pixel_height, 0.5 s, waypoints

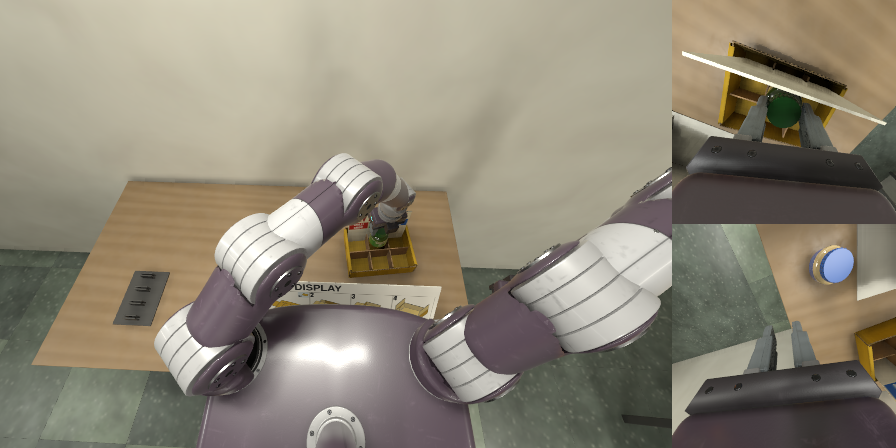R 416 749 187, 0 100 0, -98 0 18, 24. L 139 767 432, -4 99 14, 97 0 25, 45. Base. Camera 909, 0 86 51, 100 0 0

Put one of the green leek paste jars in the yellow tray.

R494306160500500500500 L380229132500500500494 B500500500
